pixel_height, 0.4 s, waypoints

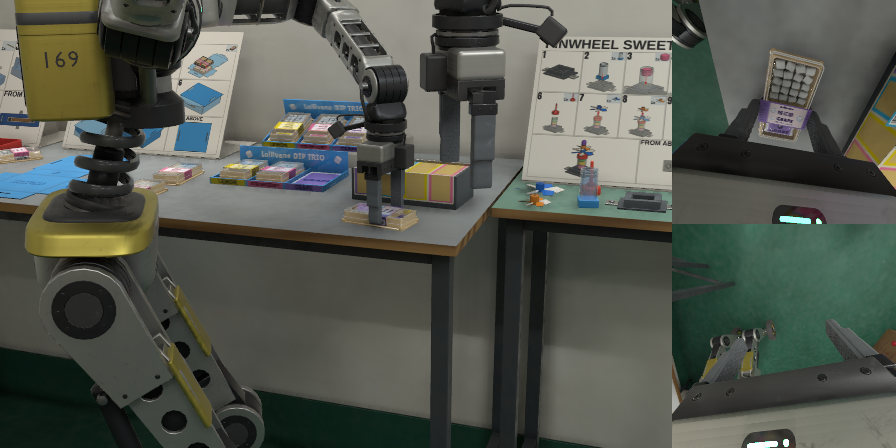R 129 212 925, 0 100 0, 13 0 -99, 110. L 75 413 1457, 0 100 0, 53 0 85, 65. Base. Camera 435, -1 29 96, 100 2 0

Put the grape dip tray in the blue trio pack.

L367207023500499500505 B500500500
